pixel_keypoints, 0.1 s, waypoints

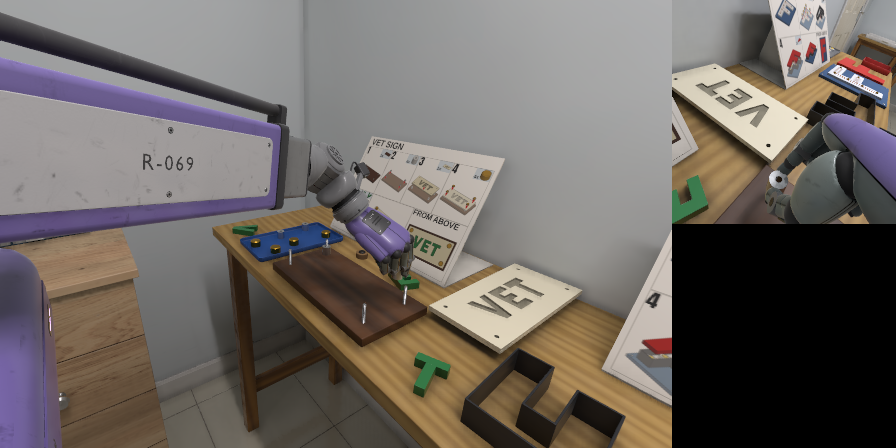R 110 81 635, 21 76 61, 77 26 -59, 0, tips 16 35 121, 15 64 122, 7 33 70, -8 29 64, -17 31 57. Base. Camera 391, 2 -93 -36

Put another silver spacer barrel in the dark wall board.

R555495475559569478569574476t501512496i501489497m500500499r500499499l501500501 B500499500
